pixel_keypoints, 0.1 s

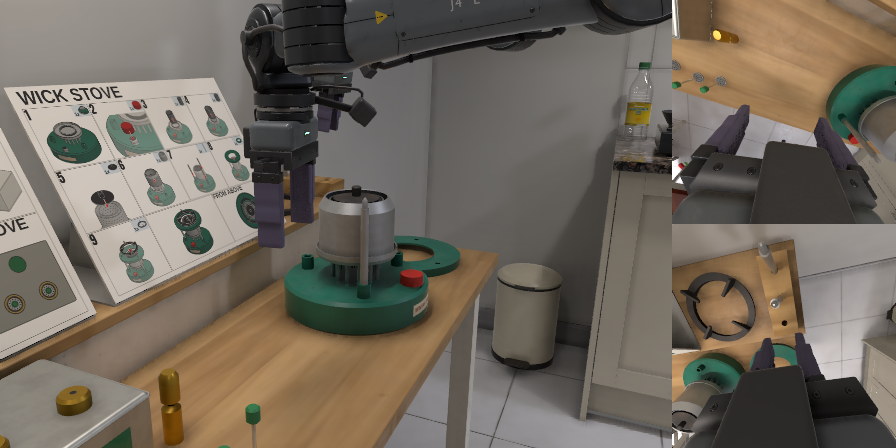R -18 -219 1285, -13 93 33, 43 -25 87, 32. L -57 0 685, 0 96 27, 27 -26 93, 94. Base. Camera 400, 0 -96 -27

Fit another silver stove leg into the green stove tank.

R497271502485355502495352502 L449346500467481500433519500 B500500500
